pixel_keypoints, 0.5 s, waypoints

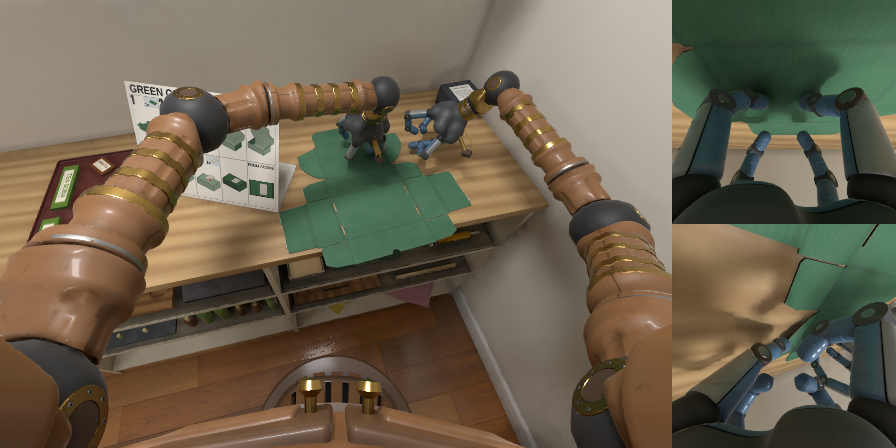R 250 -260 954, -59 29 75, -76 -50 -41, 15, tips 0 0 178, 34 0 132, 0 34 132, -34 0 132. L 73 -268 967, -13 12 98, -51 85 -17, 67, tips 0 43 178, 43 0 179, 0 -44 179, -44 0 179. Base. Head 1 57. Camera 705, 0 -54 -84

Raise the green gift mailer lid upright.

R606347518577380511572374514t500500500i500500500m500500500r500500501 L540375448517408451538380456t500504502i514501504m500500500r500500500 B500500500
